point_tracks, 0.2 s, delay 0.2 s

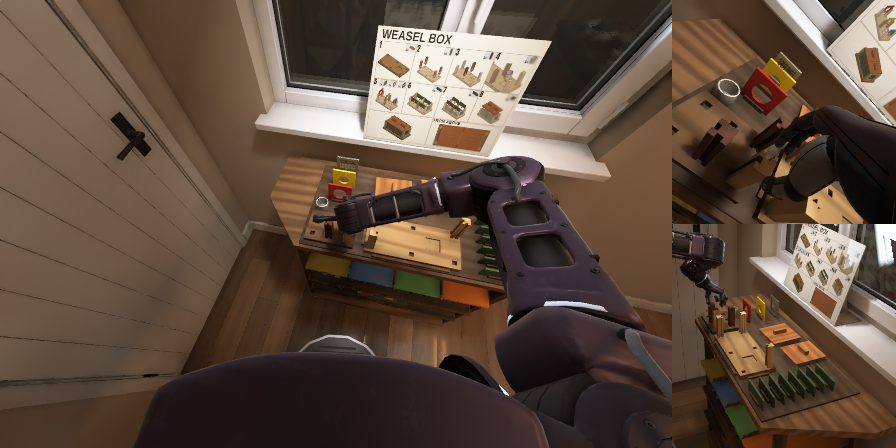R 41 -7 686, 0 52 85, 23 -83 51, 34, tips 13 16 104, 20 63 106, 5 63 106, -8 34 55, -18 33 50. Base. Head 3 58. Camera 722, 0 -52 -85
0: (351.5, 195.4, 0.584)
1: (347.1, 228.5, 0.673)
2: (350.7, 213.4, 0.700)
3: (0.013, 0.016, 0.104)
4: (0.020, 0.063, 0.106)
5: (0.005, 0.063, 0.106)
6: (-0.008, 0.034, 0.055)
7: (-0.018, 0.033, 0.050)
base: (0.000, 0.000, 0.000)
head: (0.053, 1.020)

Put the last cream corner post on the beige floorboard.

0: (350.0, 195.7, 0.587)
1: (345.8, 228.6, 0.676)
2: (349.4, 213.6, 0.703)
3: (0.012, 0.016, 0.104)
4: (0.020, 0.062, 0.106)
6: (-0.008, 0.033, 0.055)
